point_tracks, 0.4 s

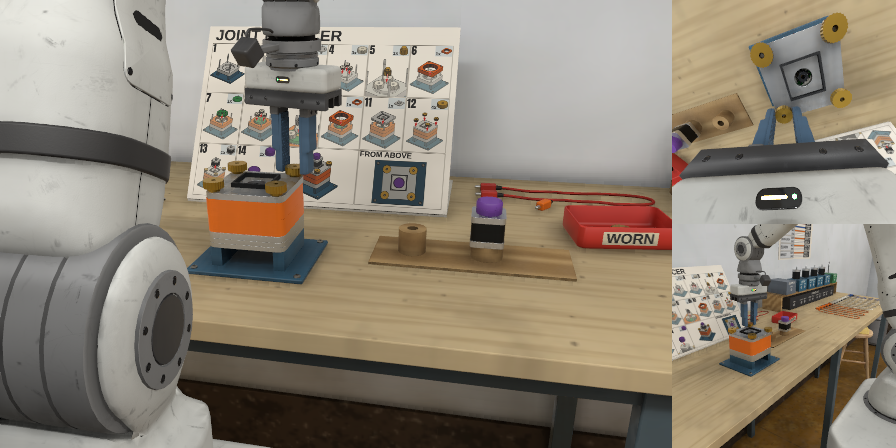R -53 -78 817, 0 94 35, -90 -15 41, 23. Base. Camera 334, -1 -94 -35
0: (291.5, 64.9, 0.774)
1: (308.8, 163.3, 0.808)
2: (279.0, 159.4, 0.825)
base: (0.000, 0.000, 0.000)

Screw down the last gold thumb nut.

0: (291.5, 65.0, 0.774)
1: (314.3, 164.0, 0.806)
2: (273.6, 159.1, 0.828)
